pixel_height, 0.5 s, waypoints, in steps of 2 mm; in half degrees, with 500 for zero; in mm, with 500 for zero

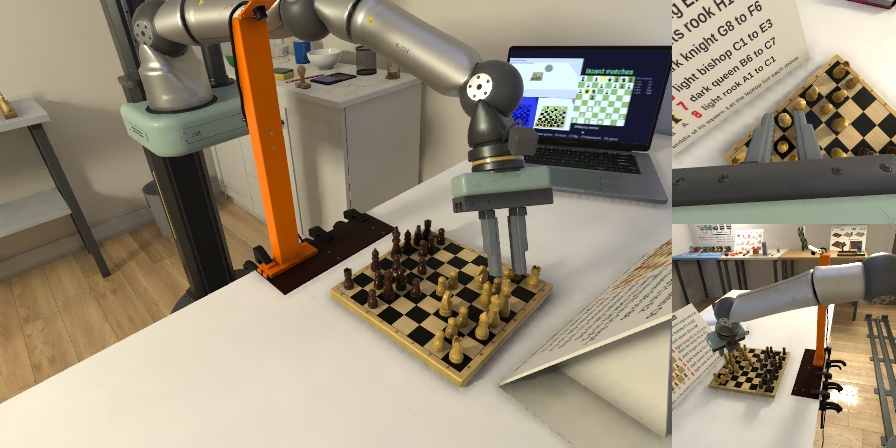R 195 340 419, 3 85 -53, -100 -1 -8, 20. Camera 1169, -4 53 85, 100 7 0

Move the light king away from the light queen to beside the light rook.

R506270410500500500500
